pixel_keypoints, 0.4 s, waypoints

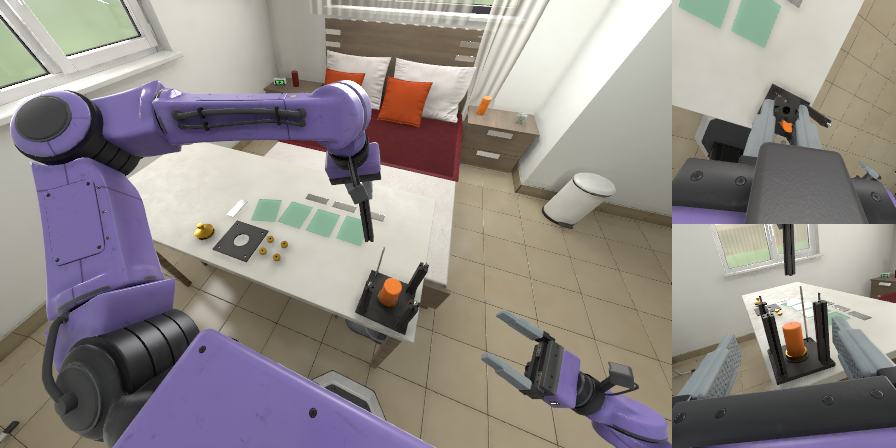R 330 229 463, -77 -51 37, 63 -60 49, 94. L 57 -70 506, 26 40 88, 97 -6 -25, 21. Base. Camera 692, 0 -63 -77

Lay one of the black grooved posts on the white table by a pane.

R728735499 L489387610510446573503450559 B501500500
